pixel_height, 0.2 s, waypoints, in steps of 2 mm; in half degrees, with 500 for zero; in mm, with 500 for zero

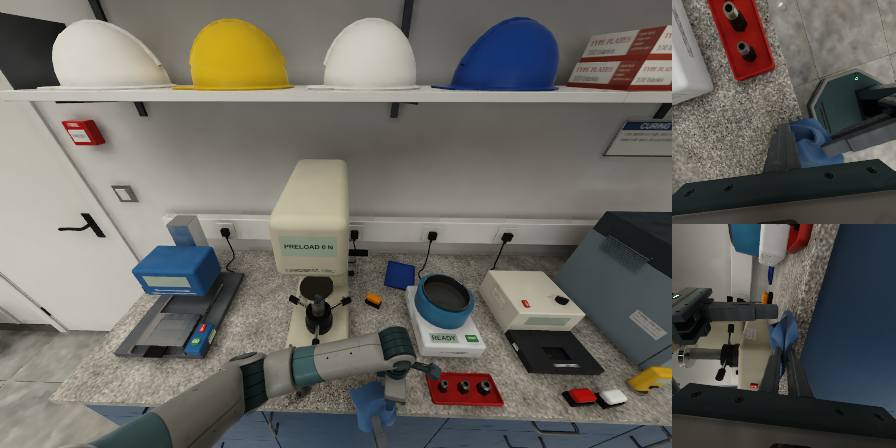R 106 780 195, -17 24 95, 4 97 -24, 12. L 166 758 264, 13 99 3, -20 6 -98, 0. Camera 1659, 0 56 83, 100 0 0

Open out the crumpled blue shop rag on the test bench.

R375423439500500500498 L392390449500500500501
